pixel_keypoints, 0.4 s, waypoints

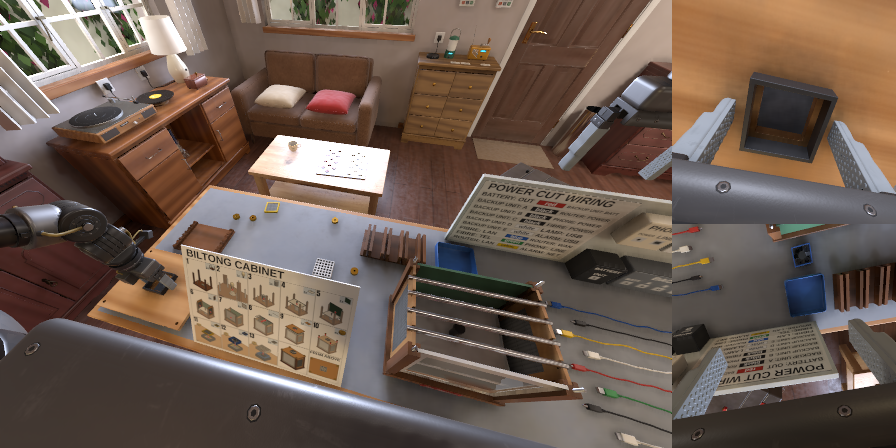R 450 -95 368, 0 64 77, -98 -16 13, 110. L -546 179 690, 0 64 77, 97 19 -16, 84. Base. Head 12 50. Camera 1453, 0 -64 -77

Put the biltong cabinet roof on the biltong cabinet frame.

R857290500 L296555500333589503313580496 B499500499
